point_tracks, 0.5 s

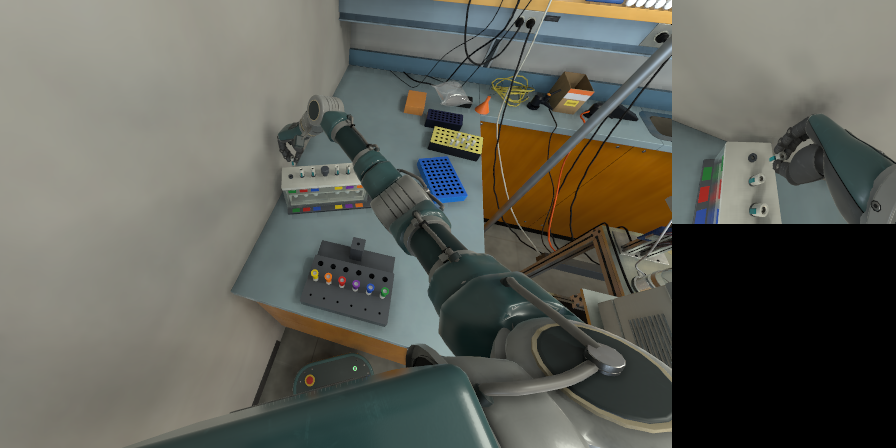R -139 -212 777, -6 49 87, -90 -41 17, 6, tips 16 36 125, 24 57 126, 7 56 126, -10 42 58, -21 41 53. Base. Head -13 58. Camera 736, 0 -53 -85
0: (287.8, 125.1, 0.673)
1: (295.2, 158.2, 0.775)
2: (288.3, 155.3, 0.779)
3: (0.016, 0.036, 0.125)
4: (0.024, 0.057, 0.126)
5: (0.007, 0.056, 0.126)
6: (-0.010, 0.042, 0.058)
7: (-0.021, 0.041, 0.053)
base: (0.000, 0.000, 0.000)
head: (-0.221, 1.012)

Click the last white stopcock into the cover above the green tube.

0: (288.1, 124.9, 0.674)
1: (294.7, 157.5, 0.777)
2: (289.3, 155.2, 0.780)
3: (0.016, 0.040, 0.123)
4: (0.024, 0.054, 0.125)
5: (0.006, 0.054, 0.124)
6: (-0.010, 0.042, 0.059)
7: (-0.021, 0.041, 0.054)
head: (-0.222, 1.012)
